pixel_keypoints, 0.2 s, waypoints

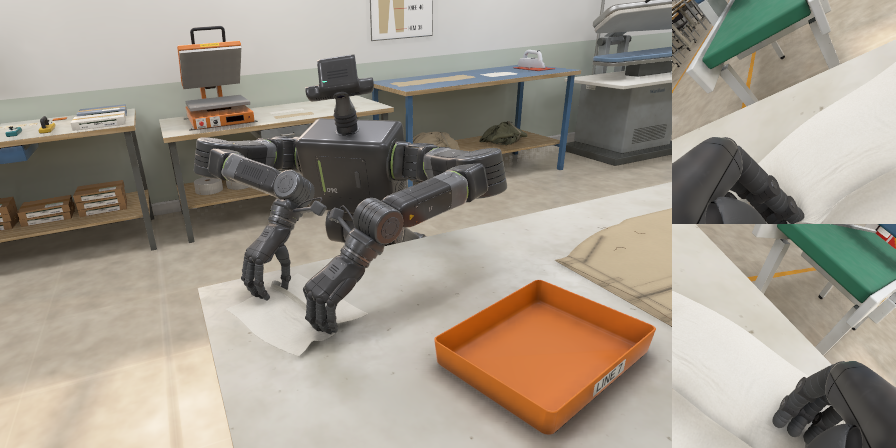R -134 141 1069, 13 95 29, -74 29 -61, 37, tips 15 20 125, 21 71 125, 4 72 125, -13 72 121, -28 74 109. L -27 185 947, -6 89 45, 80 -23 55, 0, tips 15 -37 125, 22 -50 126, 4 -51 126, -13 -47 122, -27 -48 109. Camera 1407, -6 -92 -39

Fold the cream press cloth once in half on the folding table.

R430522502447594501430605507t500505500i500495500m500495500r500495500l500495500 L489569503490645503482651504t505468485i497518492m501510495r500499500l500500500
